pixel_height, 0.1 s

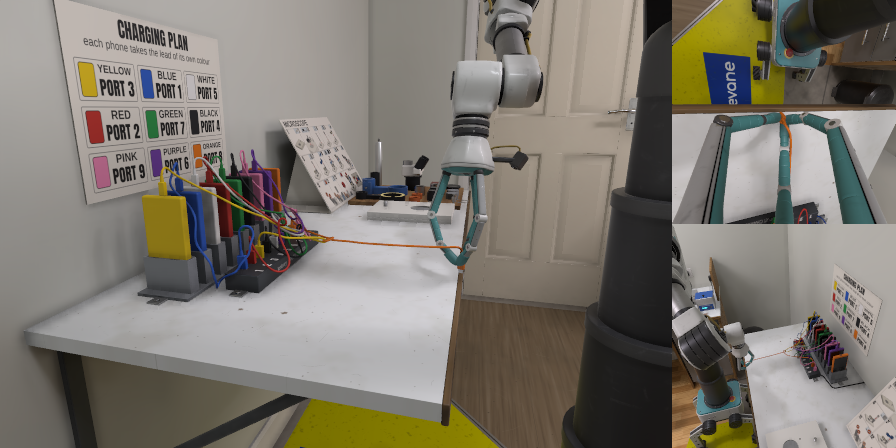R 202 245 698, -10 97 -23, -67 -24 -70, 0, tips 0 -11 197, 3 3 198, -4 3 198. Base. Camera 286, 0 25 97, 100 2 0

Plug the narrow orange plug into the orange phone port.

R460259041495477495539t500524490i469481481m532481481 B500500500
